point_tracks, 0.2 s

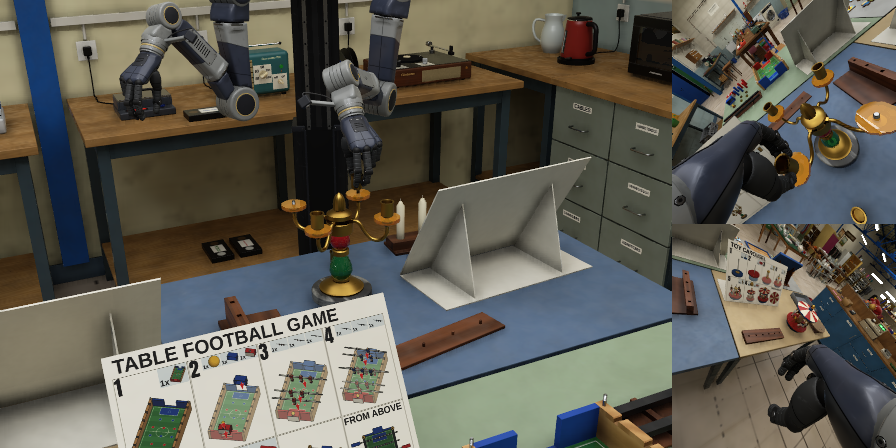R -455 -271 1817, 3 92 39, -47 36 -81, 43, tips 15 17 124, 24 76 125, 7 76 125, -10 41 66, -21 39 59. L 47 -102 1701, 3 92 39, -38 -35 86, 20, tips 15 -29 124, 24 -64 125, 6 -64 125, -10 -43 56, -22 -42 51. Base. Camera 811, -3 -92 -39
0: (140.3, 60.6, 1.770)
1: (155.4, 107.5, 1.842)
2: (137.6, 113.7, 1.791)
3: (0.015, 0.017, 0.124)
4: (0.024, 0.076, 0.125)
5: (0.007, 0.076, 0.125)
6: (-0.010, 0.041, 0.066)
7: (-0.021, 0.039, 0.059)
10: (354.5, 126.2, 1.654)
11: (352.1, 175.2, 1.718)
12: (359.2, 180.5, 1.684)
13: (0.015, -0.029, 0.124)
14: (0.024, -0.064, 0.125)
15: (0.006, -0.064, 0.125)
16: (-0.010, -0.043, 0.056)
17: (-0.022, -0.042, 0.051)
base: (0.000, 0.000, 0.000)

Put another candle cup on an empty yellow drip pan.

0: (140.4, 60.6, 1.770)
1: (155.4, 107.5, 1.842)
2: (137.7, 113.6, 1.791)
3: (0.014, 0.017, 0.124)
7: (-0.021, 0.039, 0.058)
10: (355.0, 128.5, 1.657)
11: (353.8, 178.4, 1.714)
12: (358.3, 181.7, 1.692)
13: (0.016, -0.045, 0.119)
14: (0.023, -0.055, 0.122)
15: (0.006, -0.057, 0.122)
17: (-0.021, -0.042, 0.051)
